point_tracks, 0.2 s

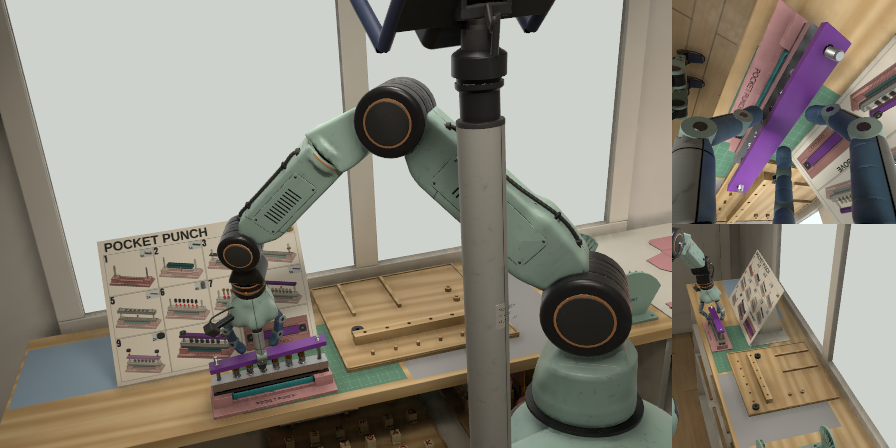R -147 237 1244, 4 82 57, -27 -54 80, 50, tips 0 -33 146, 28 17 146, -29 17 147. Base. Camera 787, -7 -92 -38
0: (250.2, 300.3, 1.176)
1: (260.8, 361.3, 1.216)
2: (254.3, 335.7, 1.272)
3: (0.000, -0.033, 0.146)
4: (0.028, 0.017, 0.146)
5: (-0.029, 0.017, 0.147)
base: (0.000, 0.000, 0.000)

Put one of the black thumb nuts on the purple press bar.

0: (250.1, 292.7, 1.172)
1: (261.3, 354.1, 1.212)
2: (253.2, 329.2, 1.268)
3: (0.000, -0.034, 0.146)
5: (-0.029, 0.017, 0.146)
